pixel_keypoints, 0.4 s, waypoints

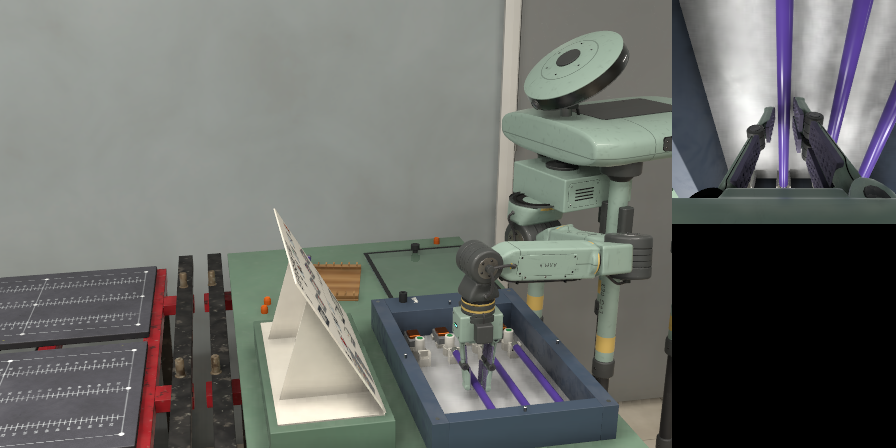R 272 302 1642, 3 95 32, 99 -7 14, 23. Base. Camera 1675, -2 -95 -32

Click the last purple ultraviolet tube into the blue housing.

R639643500625729500649725500 B500500500
